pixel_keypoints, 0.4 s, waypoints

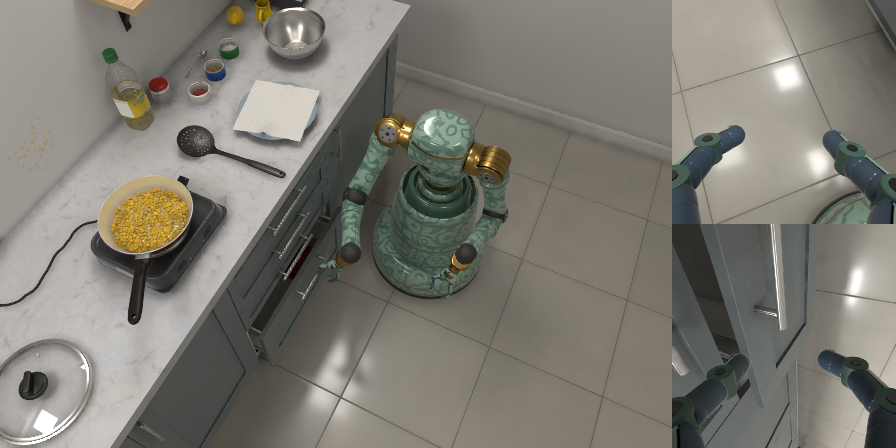R -38 179 1884, -49 50 71, 80 57 16, 35, tips 0 -23 97, 0 23 97. L 335 227 1843, -47 77 43, -64 -63 43, 40, tips 0 25 97, 0 -25 97. Camera 2193, -3 -54 -84

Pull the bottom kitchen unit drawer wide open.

R506562520480577519496593519t500499500i500500500 L617571520590598521604619519t500500500i500500500
